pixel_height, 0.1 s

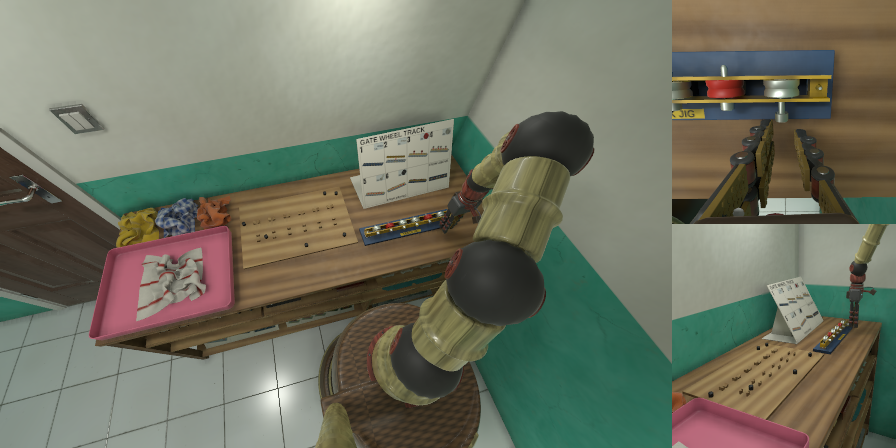R 451 881 528, 0 100 0, 96 0 28, 23. Base. Camera 932, 0 85 52, 100 0 0

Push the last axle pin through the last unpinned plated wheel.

R448226049500500500500 B500500500
